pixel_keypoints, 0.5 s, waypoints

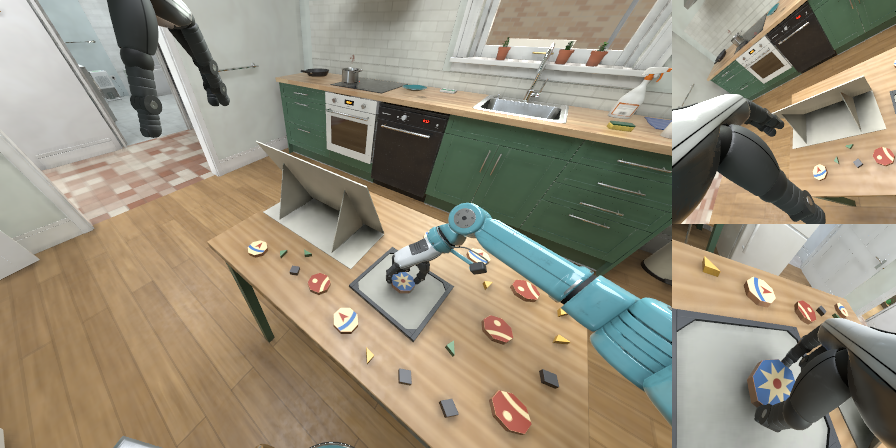R 177 148 591, 0 75 66, -100 -2 2, 36, tips 15 12 124, 15 81 125, 6 45 62. L -169 -135 260, 0 74 67, -19 66 -73, 96, tips 15 12 123, 21 -106 124, 4 -106 125. Base. Camera 541, 0 -75 -67

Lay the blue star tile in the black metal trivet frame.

R575541515572586513557585513t500511499i501490499m500500500 L290112503315352500382310501 B499500500
